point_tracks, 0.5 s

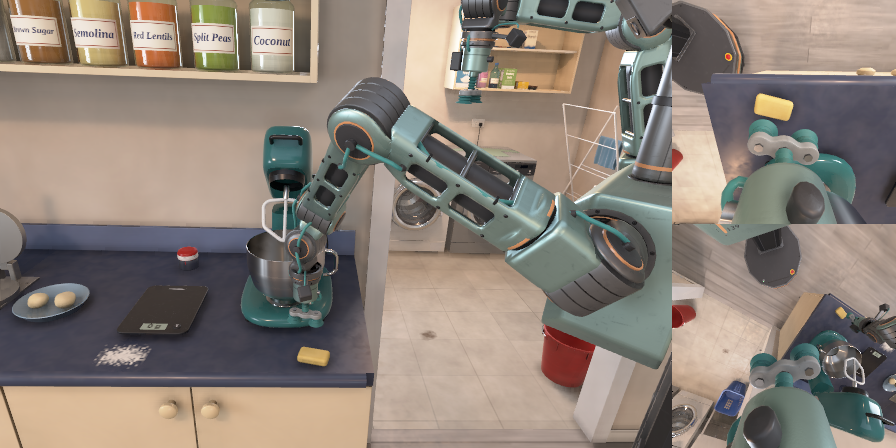R 277 -252 856, -4 93 37, -68 25 -69, 40. L -67 212 896, -3 93 36, -98 -11 18, 40. Camera 1530, 4 -93 -37
0: (477.8, 38.6, 0.812)
1: (474.7, 101.1, 0.876)
2: (461.4, 102.3, 0.835)
10: (304.7, 271.4, 0.852)
11: (291.1, 318.3, 0.901)
12: (317.7, 322.4, 0.890)

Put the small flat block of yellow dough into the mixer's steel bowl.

0: (477.3, 38.6, 0.811)
1: (474.3, 101.1, 0.876)
2: (461.1, 102.3, 0.835)
10: (303.9, 299.4, 0.875)
11: (299.4, 344.8, 0.922)
12: (308.0, 346.3, 0.918)
